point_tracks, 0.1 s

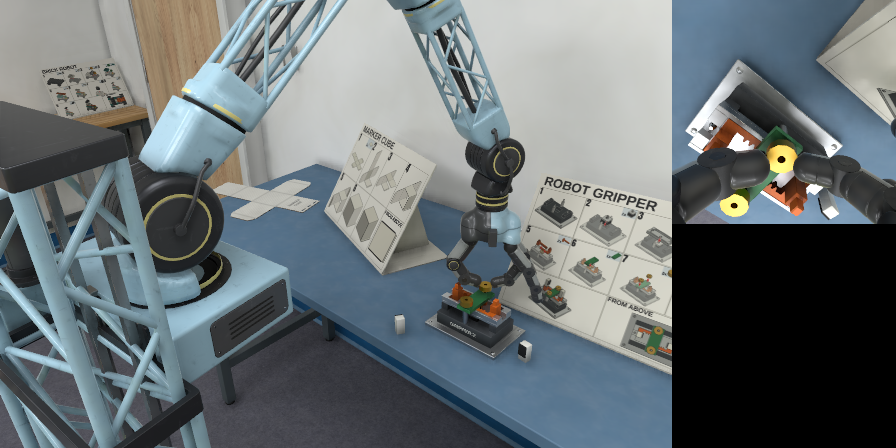R 309 124 1109, 7 90 43, 98 1 -19, 17, tips 0 -23 158, 30 95 176, 0 17 161, -30 95 176. Base. Camera 717, -6 -89 -44
0: (488.9, 230.9, 1.058)
1: (476.5, 282.9, 1.113)
2: (495.0, 283.6, 1.106)
3: (0.000, -0.023, 0.158)
4: (0.030, 0.095, 0.176)
5: (0.000, 0.017, 0.161)
6: (-0.030, 0.095, 0.176)
base: (0.000, 0.000, 0.000)

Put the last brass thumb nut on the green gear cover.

0: (489.2, 231.4, 1.059)
1: (480.4, 282.6, 1.115)
2: (491.0, 284.8, 1.105)
3: (0.000, -0.011, 0.151)
5: (0.000, 0.000, 0.152)
6: (-0.030, 0.094, 0.176)
